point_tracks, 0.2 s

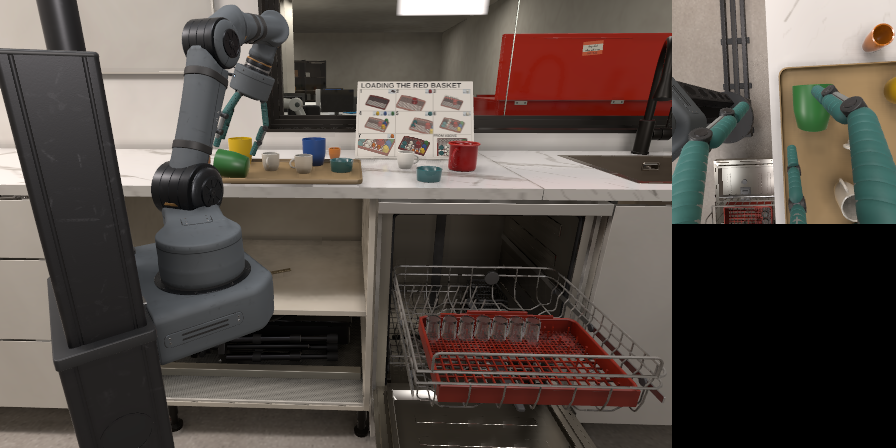R -278 -211 1066, -40 86 31, -56 -49 67, 105. Base. Camera 958, 0 -94 -33
0: (245.0, 99.9, 1.029)
1: (239.4, 152.1, 1.024)
2: (221.4, 135.1, 1.107)
base: (0.000, 0.000, 0.000)

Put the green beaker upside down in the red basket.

0: (257.6, 106.2, 1.034)
1: (236.7, 153.4, 1.016)
2: (234.3, 138.2, 1.121)
